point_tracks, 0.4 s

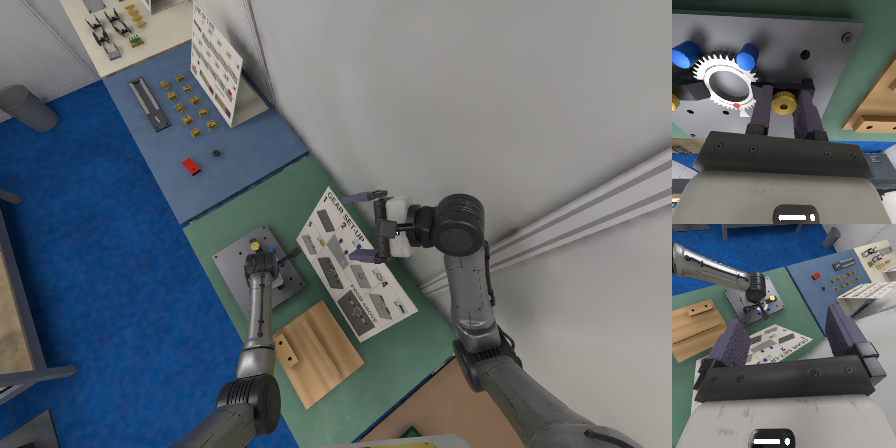R 35 6 507, -87 2 50, -13 -98 -18, 94. L -202 178 919, 0 37 93, 45 83 -33, 29. Base. Camera 990, 0 -36 -93
0: (421.3, 224.6, 0.448)
1: (357.8, 255.8, 0.517)
2: (350.5, 195.1, 0.497)
10: (265.6, 268.9, 0.808)
11: (276.8, 283.3, 0.911)
12: (271.2, 270.1, 0.927)
base: (0.000, 0.000, 0.000)

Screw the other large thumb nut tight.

10: (265.4, 269.0, 0.808)
11: (273.6, 279.7, 0.915)
12: (274.3, 273.6, 0.923)
